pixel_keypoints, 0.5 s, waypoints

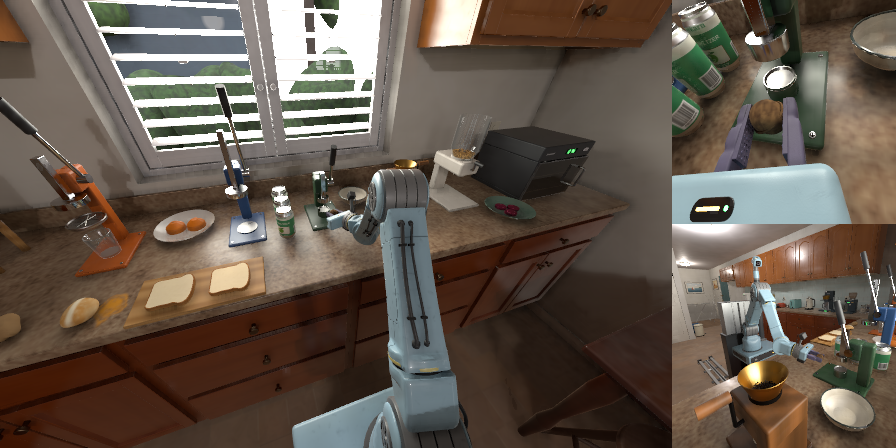R 2 -47 900, -53 -35 77, 84 -32 44, 29. Camera 569, 0 -80 -59

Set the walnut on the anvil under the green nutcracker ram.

R512491541493478544497476530
